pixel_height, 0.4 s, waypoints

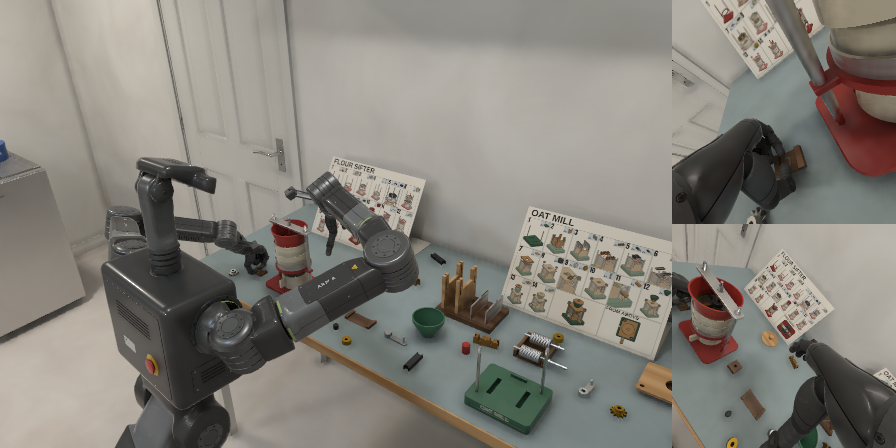R -38 719 1299, -2 100 -1, 34 1 94, 96, tips 13 -27 114, 21 122 114, 4 122 115, -13 123 111, -29 119 91. L -326 990 1602, 0 100 1, -54 0 -84, 3, tips 18 -34 105, 19 -60 107, 7 -43 72, -10 -40 64, -21 -39 58. Base. Camera 991, -3 46 89, 100 6 0

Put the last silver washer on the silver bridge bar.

R337240272t502499499i500500499m500500500r500500500l500500500 L258271000500500500502t500502501i499499501m500500501r500500501l500500502 B500500500
